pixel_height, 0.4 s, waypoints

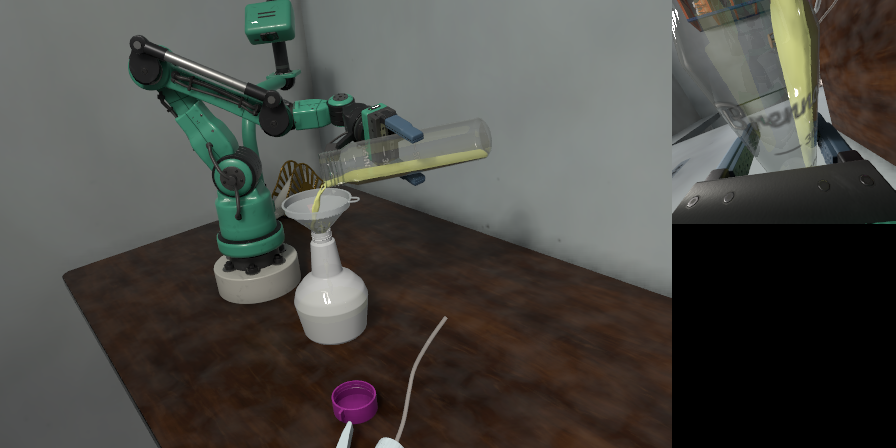R 73 222 736, 49 23 -84, 0 96 27, 54. Camera 463, -5 38 92, 99 13 0

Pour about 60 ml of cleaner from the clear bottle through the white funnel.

R412156240500500501490
